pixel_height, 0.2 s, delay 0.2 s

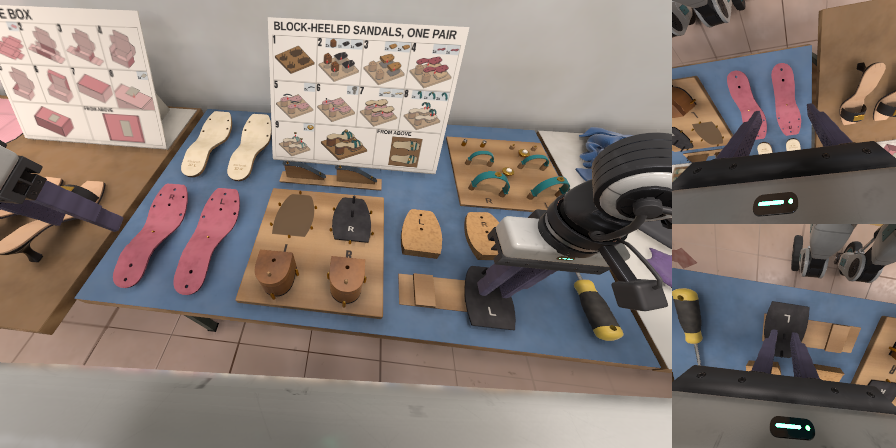R 272 424 166, 0 100 0, -99 0 11, 26. L -385 318 233, 3 96 27, -99 0 11, 85. Head 3 55. Camera 466, 0 82 58, 100 0 0

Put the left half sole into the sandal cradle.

R491289029500500500500
